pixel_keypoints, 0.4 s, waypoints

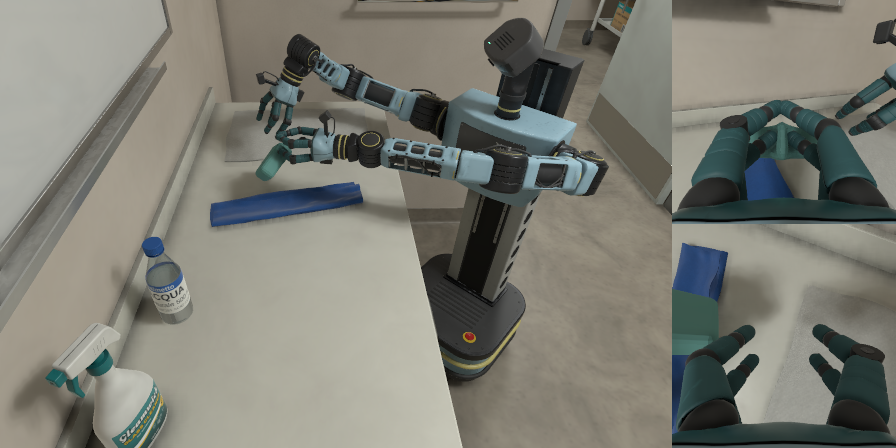R -188 -282 1270, -47 78 42, -40 -61 68, 59, tips 19 -38 131, 19 38 131, -19 38 131, -19 -38 131. L -130 -203 1115, -97 -12 20, 23 -65 73, 0, tips 19 2 131, 19 -8 133, -19 -15 128, -19 10 128. Camera 1657, 1 -75 -66

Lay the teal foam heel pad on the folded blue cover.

R451293500437361498429340502i500500500m500500500r500500500 L512434495471421516468427517t500477484i500537474m500523488r500478488
